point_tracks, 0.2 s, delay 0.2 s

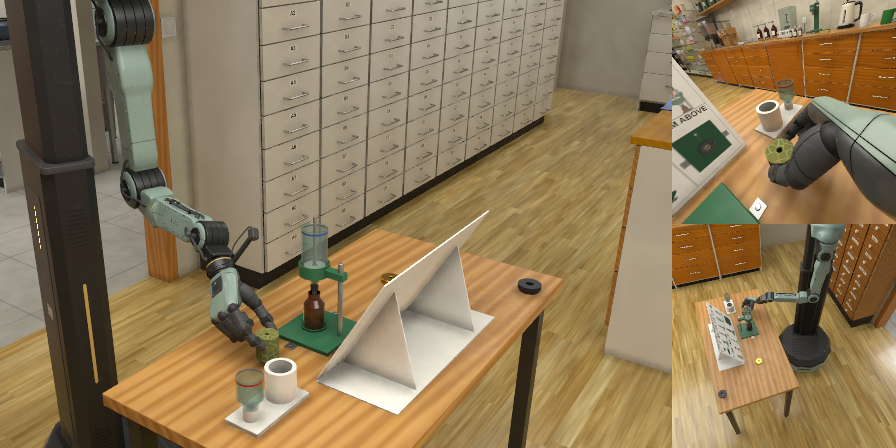R -150 234 1568, 66 75 10, -28 37 -89, 27, tips 20 23 148, 19 86 150, 8 53 81, -13 49 73. Base. Camera 884, 2 -92 -38
0: (224.9, 292.5, 1.557)
1: (267.5, 329.2, 1.589)
2: (259.2, 340.4, 1.548)
3: (0.020, 0.023, 0.148)
4: (0.019, 0.086, 0.150)
5: (0.008, 0.053, 0.081)
6: (-0.013, 0.049, 0.073)
base: (0.000, 0.000, 0.000)

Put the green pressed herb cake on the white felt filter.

0: (232.4, 254.1, 1.544)
1: (274.0, 293.5, 1.570)
2: (268.5, 300.5, 1.541)
3: (0.020, 0.033, 0.147)
4: (0.021, 0.077, 0.148)
5: (0.008, 0.053, 0.077)
6: (-0.013, 0.050, 0.069)
